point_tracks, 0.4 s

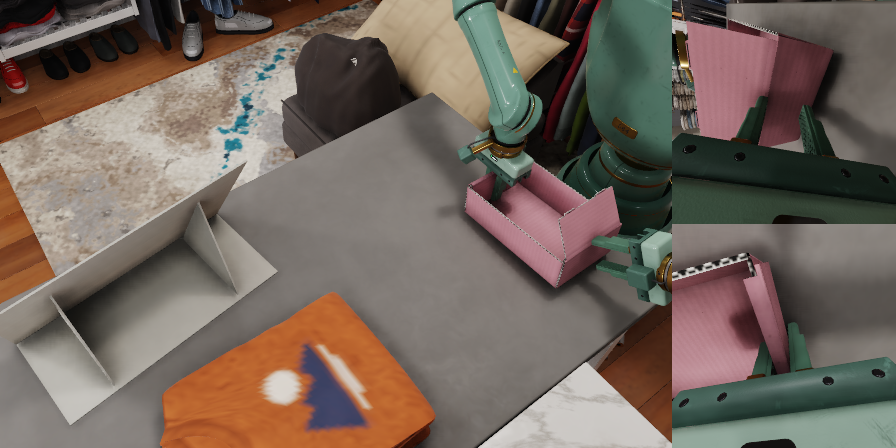R 318 -67 1215, 2 64 77, -56 -63 53, 12. L 462 52 1036, -47 -18 86, 32 88 36, 39. Base. Camera 925, 0 -62 -78
0: (503.7, 146.6, 1.123)
1: (497.3, 194.8, 1.207)
2: (486.3, 185.4, 1.224)
10: (668.7, 269.9, 0.932)
11: (605.2, 267.6, 1.046)
12: (599.6, 238.1, 1.025)
base: (0.000, 0.000, 0.000)

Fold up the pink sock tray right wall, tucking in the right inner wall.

0: (507.9, 151.1, 1.118)
1: (497.9, 196.4, 1.208)
2: (489.6, 188.7, 1.220)
10: (653.1, 245.4, 0.938)
11: (600.9, 263.6, 1.053)
12: (587.1, 231.7, 1.046)
base: (0.000, 0.000, -0.001)
